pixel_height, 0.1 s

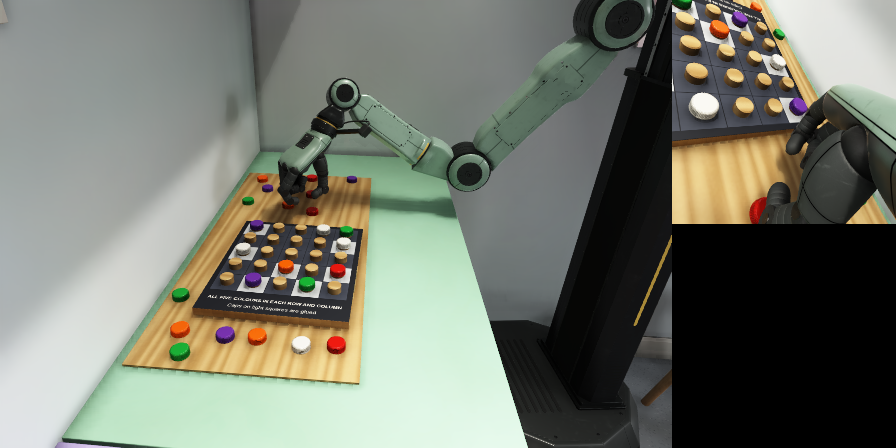R -69 476 970, -1 100 -1, -79 -1 -62, 21, tips 22 28 129, 23 84 130, 8 53 89, -13 48 80. Base. Camera 527, 0 48 88, 100 -1 0

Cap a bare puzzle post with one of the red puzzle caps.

R309201039500500499501t500501500i500499500m500500500r500500500
